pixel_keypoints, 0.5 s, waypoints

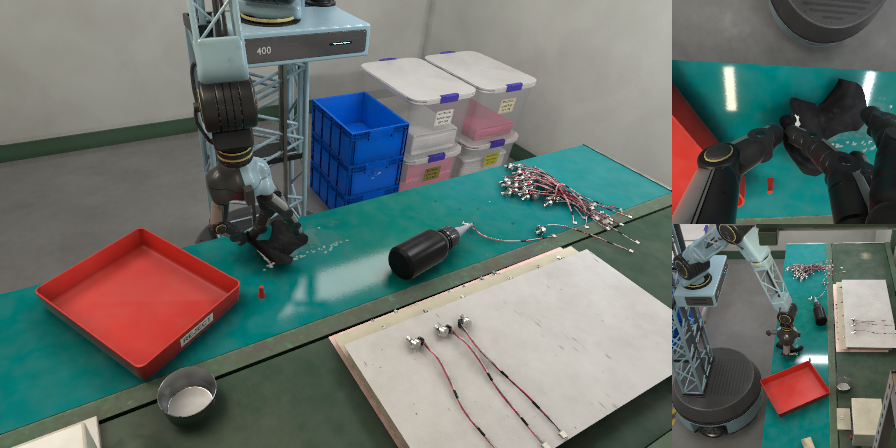R -175 18 907, -3 74 67, 89 -29 36, 0, tips 0 -12 176, 30 95 176, 0 10 179, -30 95 176. Camera 633, 6 -79 -61

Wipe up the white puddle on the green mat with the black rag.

R403406475403489469414485470t500514493i500501500m500478489r500501500
